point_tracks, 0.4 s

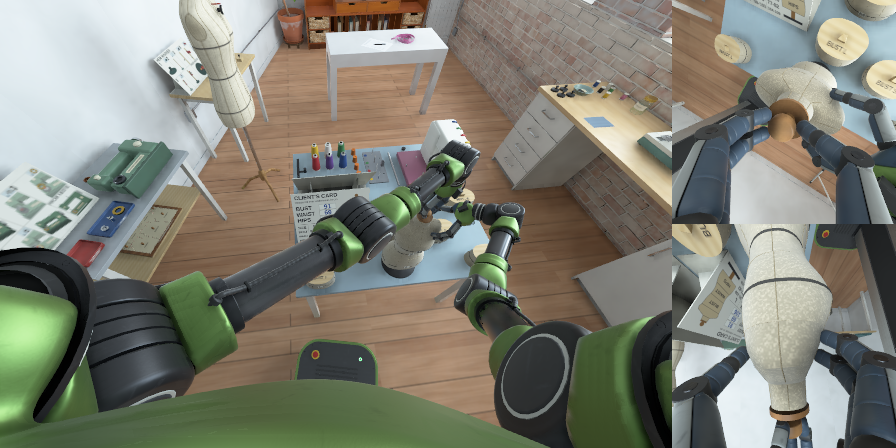R 363 6 869, -81 38 44, 11 84 -53, 72, tips 0 -46 146, 12 46 147, -12 40 147. L 315 -44 785, -26 62 74, 85 -21 47, 27, tips 0 22 145, 12 -22 147, -12 -22 146. Base. Camera 1096, 0 -53 -85
0: (464.6, 211.7, 0.816)
1: (427.0, 214.5, 0.893)
2: (435.1, 235.1, 0.845)
3: (0.000, -0.046, 0.146)
4: (0.012, 0.046, 0.147)
5: (-0.012, 0.040, 0.147)
10: (448.9, 184.1, 0.696)
11: (431.5, 208.9, 0.797)
12: (422.3, 211.5, 0.774)
13: (0.000, 0.022, 0.145)
14: (0.012, -0.022, 0.147)
15: (-0.012, -0.022, 0.146)
base: (0.000, 0.000, 0.000)

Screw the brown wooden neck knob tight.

0: (464.5, 211.8, 0.817)
1: (427.5, 216.2, 0.890)
2: (434.3, 233.4, 0.849)
3: (0.000, -0.037, 0.145)
4: (0.012, 0.036, 0.146)
5: (-0.012, 0.032, 0.146)
10: (450.3, 185.6, 0.694)
11: (430.1, 210.1, 0.791)
12: (423.9, 210.7, 0.780)
13: (0.000, 0.014, 0.144)
14: (0.012, -0.015, 0.146)
15: (-0.012, -0.016, 0.146)
